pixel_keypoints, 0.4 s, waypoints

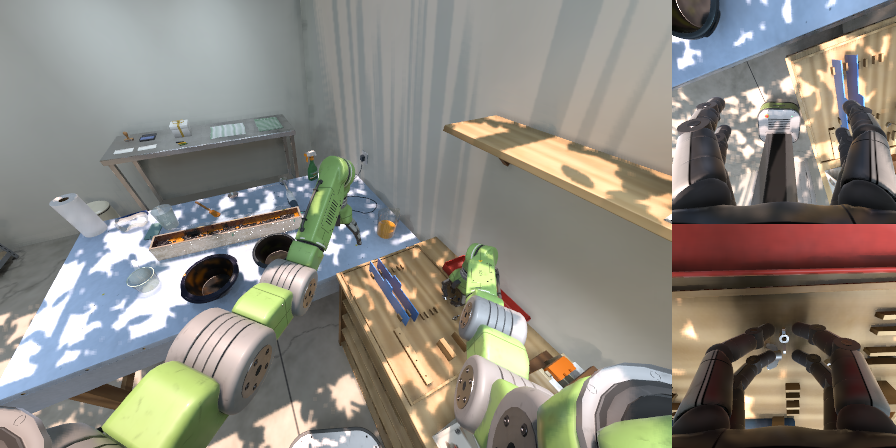R 464 287 885, 0 72 69, 39 63 -67, 18, tips 18 -17 146, 18 17 147, -18 17 147, -18 -18 146. L 3 50 759, 0 73 68, 100 -4 4, 126, tips 18 74 147, 18 -74 147, -18 -74 147, -18 74 147. Base. Camera 847, 0 -73 -69

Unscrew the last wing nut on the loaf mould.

R627582498611599502620615493t500500500i500501500m500501500r500499500 L500480500521519500478522500 B500500500
